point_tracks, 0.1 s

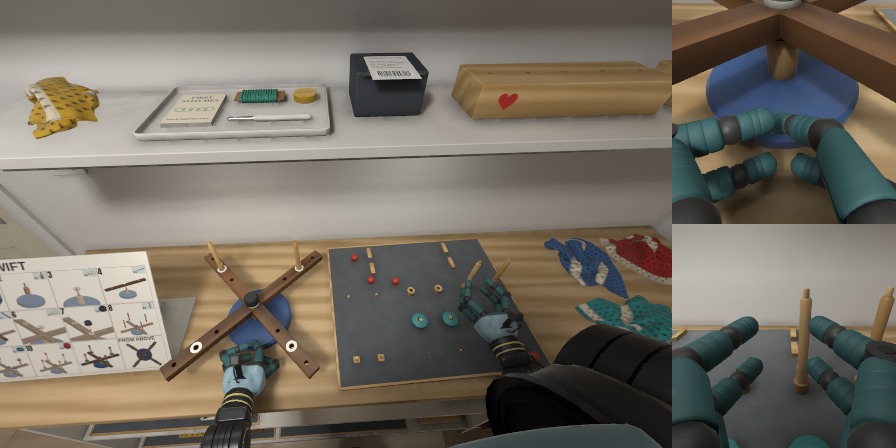R 357 162 705, -10 -71 69, 100 -7 7, 36, tips 19 -26 131, 19 26 131, -19 26 131, -19 -26 131. L -199 295 679, -6 -38 92, 100 -4 5, 0, tips 1 -1 132, 19 -13 105, -19 -13 106, -19 13 105. Base. Head -24 46. Camera 725, 0 -70 -72
0: (499.7, 333.8, 0.622)
1: (465.1, 287.8, 0.703)
2: (486.3, 286.0, 0.707)
3: (0.019, -0.026, 0.131)
4: (0.019, 0.026, 0.131)
5: (-0.019, 0.026, 0.131)
6: (-0.019, -0.026, 0.131)
10: (240.8, 389.9, 0.568)
11: (257.4, 343.7, 0.679)
12: (249.1, 344.2, 0.678)
13: (0.001, -0.001, 0.132)
14: (0.019, -0.013, 0.105)
15: (-0.019, -0.013, 0.106)
16: (-0.019, 0.013, 0.105)
base: (0.000, 0.000, 0.000)
head: (-0.420, 0.799)

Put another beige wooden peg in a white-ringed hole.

0: (502.9, 323.0, 0.641)
1: (469.8, 279.3, 0.723)
2: (490.9, 277.9, 0.726)
5: (-0.019, 0.026, 0.130)
10: (240.9, 390.5, 0.569)
11: (257.6, 344.7, 0.681)
12: (249.3, 345.3, 0.680)
13: (-0.002, 0.001, 0.131)
16: (-0.019, 0.013, 0.106)
